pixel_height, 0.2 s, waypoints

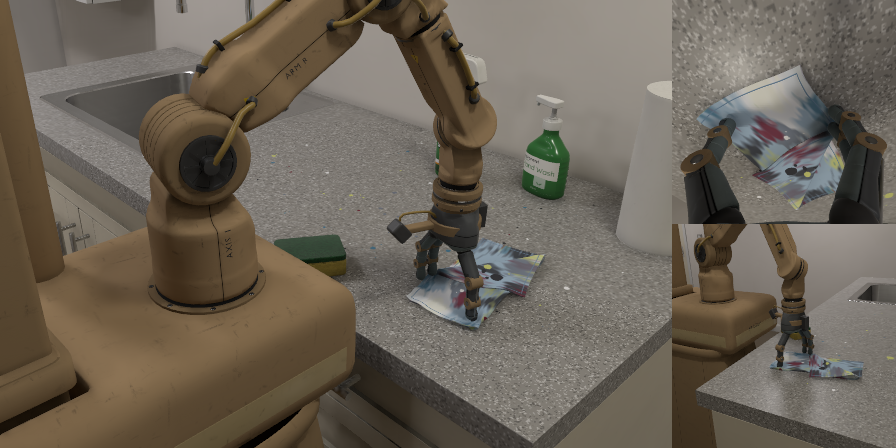R 146 490 759, -1 100 2, -42 -3 91, 91, tips 0 -56 121, 10 49 124, -10 51 123. Camera 505, 0 46 89, 100 0 0

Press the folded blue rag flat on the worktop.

R444286013500500500503t500500501i500503499m500501500
